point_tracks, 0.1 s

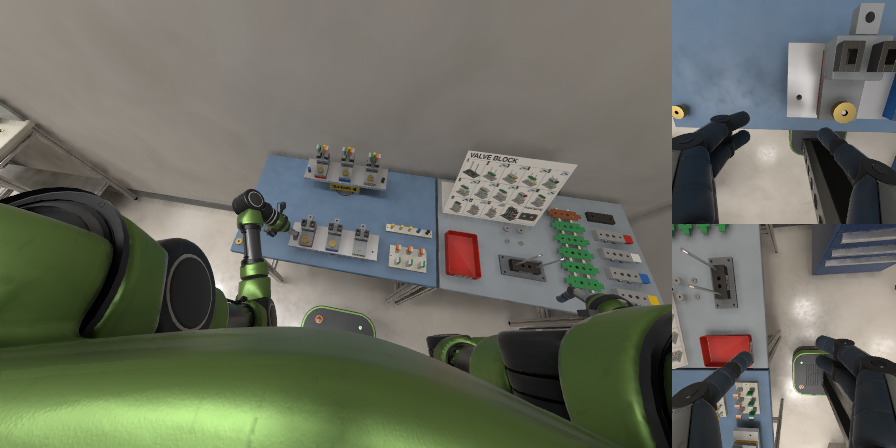R 598 240 579, 17 39 90, -12 92 -38, 69, tips 0 -44 146, 12 42 147, -12 42 147. L -209 44 899, -2 41 91, 97 24 -9, 74, tips 0 46 146, 12 -45 146, -12 -45 147. Base. Camera 962, 0 -44 -90
0: (609.7, 314.7, 0.471)
1: (561.7, 297.8, 0.596)
2: (570.9, 335.0, 0.563)
3: (0.000, -0.044, 0.146)
4: (0.012, 0.042, 0.147)
5: (-0.012, 0.042, 0.147)
10: (276.3, 221.6, 0.789)
11: (294.1, 236.8, 0.895)
12: (271.9, 231.0, 0.903)
13: (0.000, 0.046, 0.146)
14: (0.012, -0.045, 0.146)
15: (-0.012, -0.045, 0.147)
base: (0.000, 0.000, 0.000)

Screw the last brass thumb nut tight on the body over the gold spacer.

0: (609.5, 314.6, 0.471)
1: (561.6, 297.8, 0.596)
2: (570.9, 335.0, 0.562)
4: (0.012, 0.043, 0.147)
5: (-0.012, 0.043, 0.147)
10: (257.2, 223.0, 0.816)
11: (276.7, 236.6, 0.924)
12: (254.3, 233.1, 0.927)
